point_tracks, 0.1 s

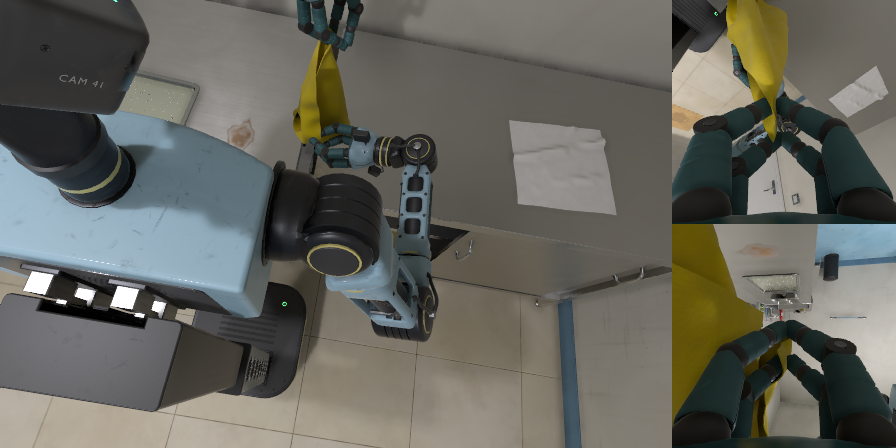R -35 -176 834, -91 -19 37, -33 88 -35, 0, tips 18 -3 132, 19 7 134, -19 8 132, -19 -4 132. L 4 -308 624, 27 46 85, 75 -65 12, 0, tips 19 -2 130, 19 -14 130, -19 -7 131, -19 3 131. Camera 1822, 9 -35 -93
0: (370.7, 149.1, 0.789)
1: (320.5, 138.8, 0.838)
2: (317.3, 146.1, 0.831)
3: (0.018, -0.003, 0.132)
4: (0.019, 0.007, 0.134)
5: (-0.019, 0.008, 0.132)
6: (-0.019, -0.004, 0.132)
10: (314.5, -42.9, 0.522)
11: (342.1, 30.6, 0.625)
12: (332.9, 37.8, 0.623)
13: (0.019, -0.002, 0.130)
14: (0.019, -0.014, 0.130)
15: (-0.019, -0.007, 0.131)
16: (-0.019, 0.003, 0.131)

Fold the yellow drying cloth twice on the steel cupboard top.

0: (375.7, 150.5, 0.779)
1: (325.7, 140.6, 0.833)
2: (322.4, 148.0, 0.826)
3: (0.018, 0.020, 0.118)
4: (0.019, -0.028, 0.110)
5: (-0.019, -0.024, 0.111)
6: (-0.019, 0.029, 0.110)
10: (309.4, -39.1, 0.528)
11: (340.2, 28.7, 0.633)
12: (333.7, 37.7, 0.629)
13: (0.019, -0.019, 0.118)
14: (0.019, 0.015, 0.114)
15: (-0.019, 0.023, 0.111)
16: (-0.019, -0.026, 0.110)
